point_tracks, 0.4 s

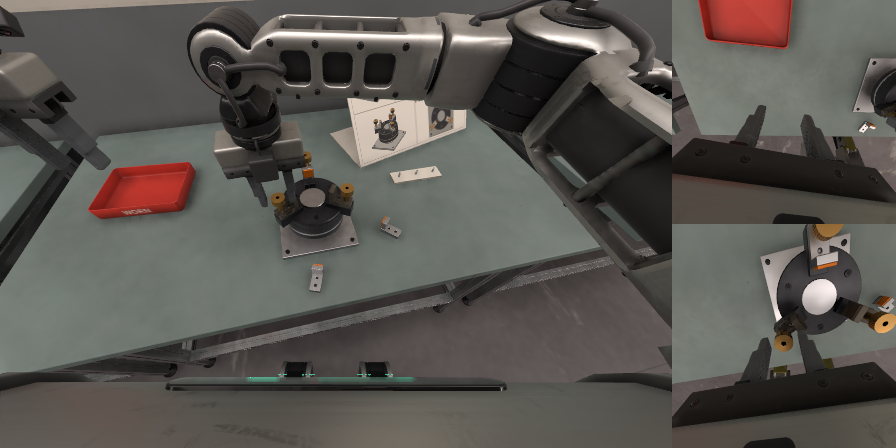R -103 -49 393, 0 57 82, 97 -19 13, 38. L -370 -93 321, 0 57 82, 100 0 0, 50. Base. Head 0 55. Camera 1293, 0 -57 -82
0: (256.6, 133.9, 0.294)
1: (259.6, 198.2, 0.389)
2: (292.9, 192.4, 0.396)
10: (-38.7, 60.2, 0.222)
11: (100.4, 158.3, 0.320)
12: (51.7, 158.3, 0.321)
base: (0.000, 0.000, 0.000)
head: (0.001, 0.961)

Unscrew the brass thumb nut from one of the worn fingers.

0: (256.1, 133.8, 0.294)
1: (261.0, 192.0, 0.397)
2: (291.6, 198.5, 0.388)
10: (-39.0, 60.3, 0.222)
11: (100.3, 158.3, 0.320)
12: (51.7, 158.4, 0.321)
